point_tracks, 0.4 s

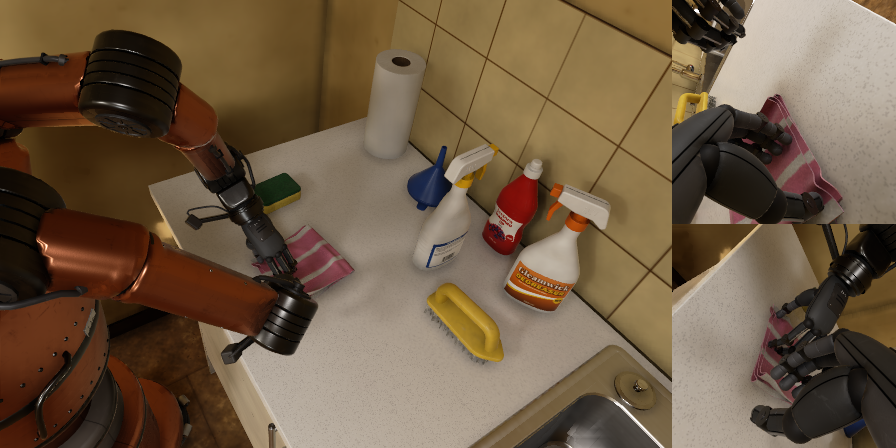R -80 146 801, 16 58 80, -31 -74 60, 26, tips 13 20 104, 17 59 105, 4 58 105, -11 59 102. L -125 83 941, 5 61 79, -70 -55 46, 49, tips 12 -11 104, 18 -72 105, 3 -72 105, -11 -73 103. Camera 768, 8 -68 -73
0: (265.2, 276.4, 0.705)
1: (288.9, 325.6, 0.787)
2: (281.6, 301.3, 0.814)
3: (0.013, 0.020, 0.104)
4: (0.017, 0.059, 0.105)
5: (0.004, 0.058, 0.105)
6: (-0.011, 0.059, 0.102)
10: (258.3, 228.8, 0.846)
11: (257.6, 256.1, 0.957)
12: (280.9, 277.5, 0.925)
13: (0.012, -0.011, 0.104)
14: (0.018, -0.072, 0.105)
15: (0.003, -0.072, 0.105)
16: (-0.011, -0.073, 0.103)

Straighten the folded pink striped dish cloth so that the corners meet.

0: (265.9, 276.2, 0.706)
1: (289.7, 326.1, 0.787)
2: (281.9, 300.5, 0.816)
3: (0.013, 0.017, 0.104)
4: (0.018, 0.062, 0.105)
5: (0.004, 0.062, 0.105)
6: (-0.011, 0.062, 0.102)
10: (257.9, 229.3, 0.853)
11: (255.1, 254.2, 0.967)
12: (282.7, 280.1, 0.928)
13: (0.015, 0.001, 0.104)
14: (0.018, -0.077, 0.105)
15: (0.003, -0.074, 0.105)
16: (-0.011, -0.074, 0.103)
